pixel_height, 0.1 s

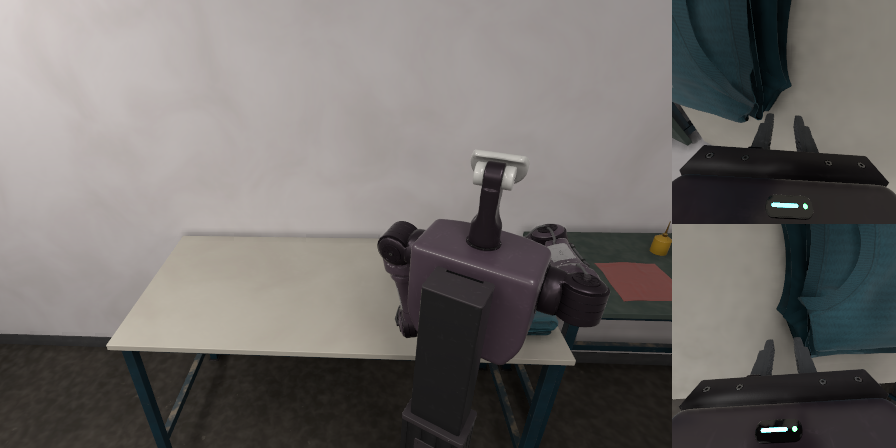R 377 1059 1156, 17 96 23, 98 -19 6, 28. L 370 1059 1384, 35 89 29, -94 35 5, 28. Base. Camera 1123, -1 50 87, 100 3 0

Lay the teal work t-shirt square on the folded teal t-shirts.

R451317069 L436277068 B500500500
